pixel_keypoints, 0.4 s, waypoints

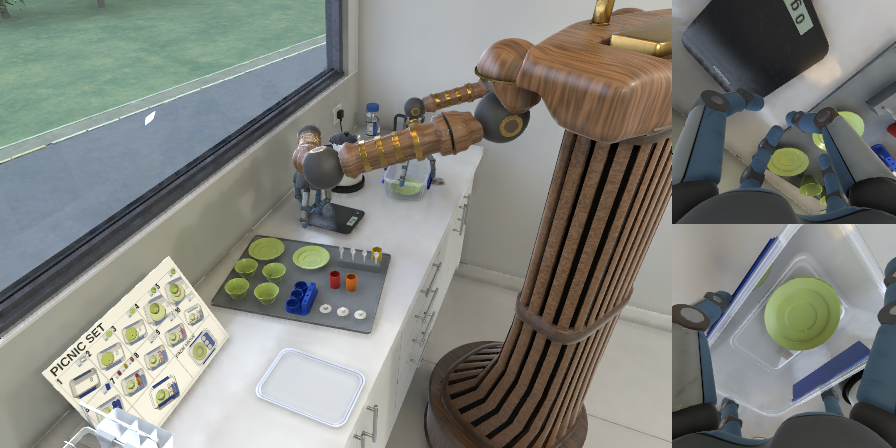R 314 -228 2096, 2 81 59, -94 -19 29, 180, tips 0 -100 179, 146 -1 157, 1 99 179, -141 1 162. L -83 -58 1795, 2 82 57, 97 13 -22, 13, tips 0 17 179, 52 0 178, 0 -15 179, -102 0 179. Base. Camera 1102, -2 -82 -57

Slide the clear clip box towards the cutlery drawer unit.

R575406439596453438551440442t500521503i492501506m497467503r511500508 L475433500480476501473474499t500499500i500500500m500500500r500500500 B500500500
